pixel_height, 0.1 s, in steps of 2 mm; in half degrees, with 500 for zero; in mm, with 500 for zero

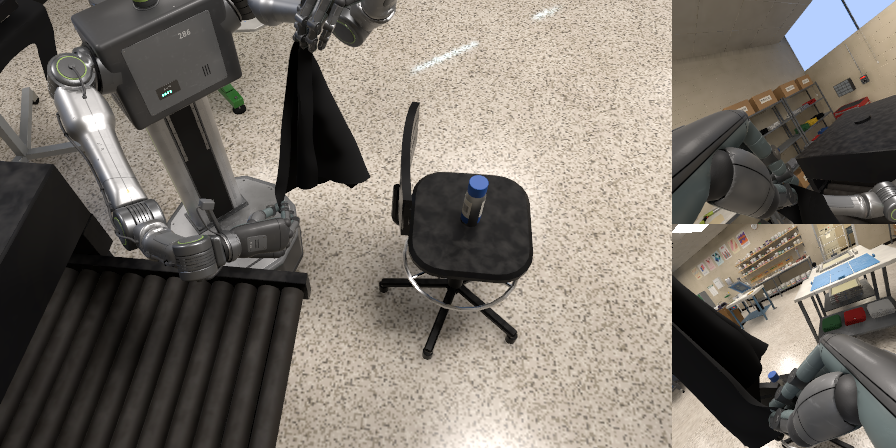R -184 952 708, 14 48 87, 99 2 -17, 0, tips 18 46 149, 25 60 150, 5 60 150, -15 57 145, -33 60 130. L -98 597 831, -54 78 -30, 59 61 53, 0, tips 16 -47 149, 25 -60 149, 5 -58 150, -15 -57 145, -33 -60 130. Camera 2145, -5 82 57, 100 7 0

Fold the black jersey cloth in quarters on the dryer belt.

R279226602484512501500t502518494i500490496m500495498r500500500l500500500 L302036774503487499500t503481493i500509496m500506497r500500500l501499500
